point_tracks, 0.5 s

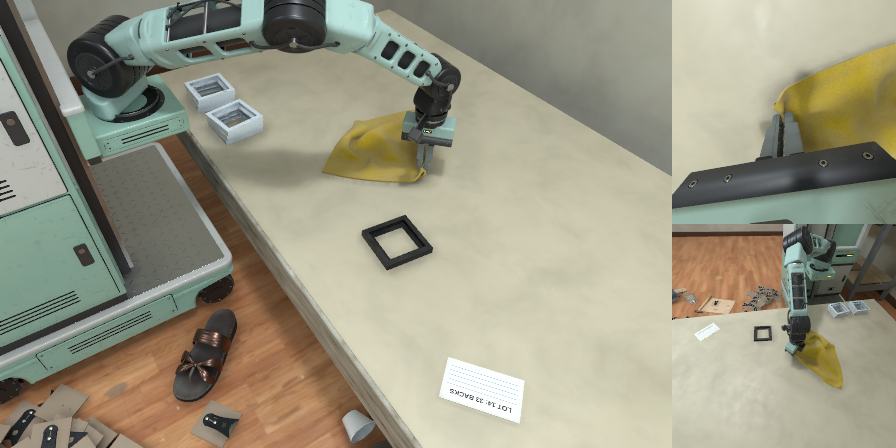R 204 -141 1177, 1 70 72, -96 -19 20, 5. Camera 781, 0 -70 -72
0: (429.0, 119.0, 1.091)
1: (427.9, 163.3, 1.175)
2: (417.4, 161.5, 1.180)

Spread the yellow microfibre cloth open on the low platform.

0: (414.6, 98.0, 1.074)
1: (431.0, 144.9, 1.139)
2: (422.1, 146.1, 1.147)
